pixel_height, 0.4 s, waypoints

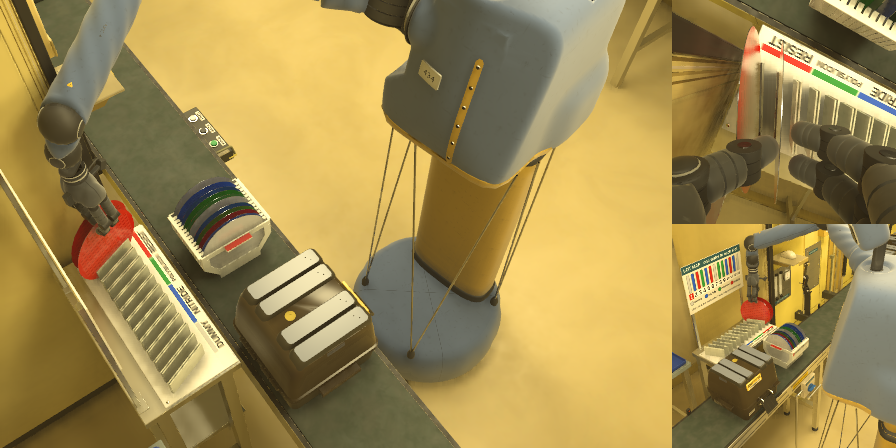R -552 1513 992, 4 100 -3, 85 -5 -52, 8, tips 0 -16 177, 15 15 178, -15 15 178. Base. Camera 1811, 1 84 55, 100 -2 0

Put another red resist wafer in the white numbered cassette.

R097221298500501500492t500508500i500494500m500494500
